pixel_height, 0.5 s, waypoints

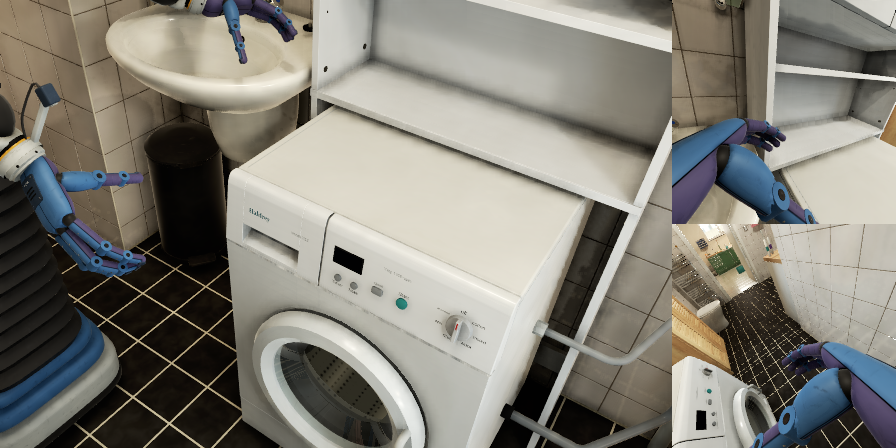R -263 560 693, 77 54 34, 15 38 -92, 116, tips 15 -27 139, 23 111 142, 6 111 142, -11 112 137. L -118 516 1220, 64 63 -44, -65 13 -75, 116, tips 15 27 139, 23 -111 142, 6 -111 142, -11 -111 137. Camera 844, 3 63 78, 100 -5 0

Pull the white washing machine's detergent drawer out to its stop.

R202230189563506518500r500500500 L266044329500500500500
